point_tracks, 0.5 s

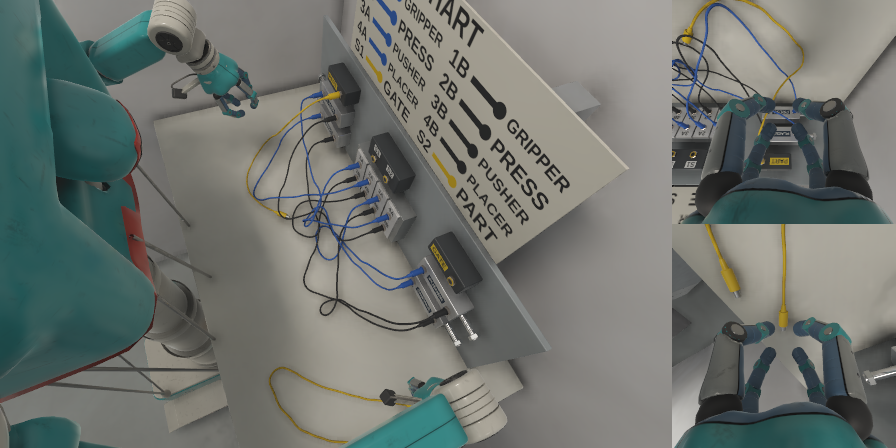R 166 336 629, -3 48 88, 79 -52 31, 32, tips 0 -23 123, 23 0 123, 0 23 123, -23 0 123. L -206 -272 765, 31 29 90, -89 -24 38, 30, tips 0 22 123, 22 0 123, 0 -22 123, -22 0 123. Base. Camera 764, 9 -47 -88
0: (445.4, 404.6, 0.524)
1: (414.9, 415.2, 0.621)
2: (435.1, 395.6, 0.637)
3: (0.000, -0.023, 0.123)
4: (0.023, 0.000, 0.123)
5: (0.000, 0.023, 0.123)
6: (-0.023, 0.000, 0.123)
10: (208.4, 64.0, 0.656)
11: (234.4, 100.8, 0.774)
12: (252.2, 103.0, 0.755)
13: (0.000, 0.022, 0.123)
14: (0.022, 0.000, 0.123)
15: (0.000, -0.022, 0.123)
16: (-0.022, 0.000, 0.123)
base: (0.000, 0.000, 0.000)

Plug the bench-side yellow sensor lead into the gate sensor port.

0: (422.7, 403.0, 0.558)
1: (403.1, 413.9, 0.656)
2: (423.1, 395.6, 0.669)
6: (-0.023, 0.000, 0.124)
10: (208.4, 63.9, 0.656)
11: (234.5, 100.8, 0.774)
12: (252.2, 103.0, 0.755)
13: (0.000, 0.023, 0.124)
